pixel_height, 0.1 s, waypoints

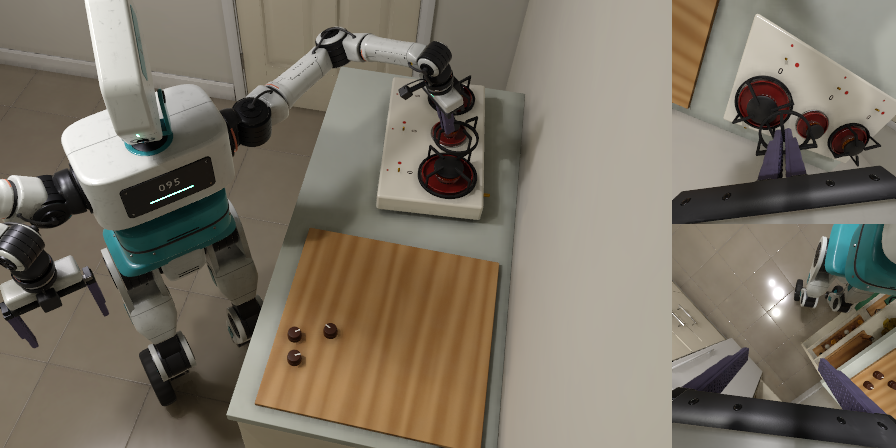R -515 1169 636, 0 100 0, 87 0 50, 128. L 291 1241 1248, 26 96 13, -45 0 89, 6. Base. Camera 1452, 0 80 60, 100 0 0

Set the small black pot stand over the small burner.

R067323283 L446114206500487499494 B500500500
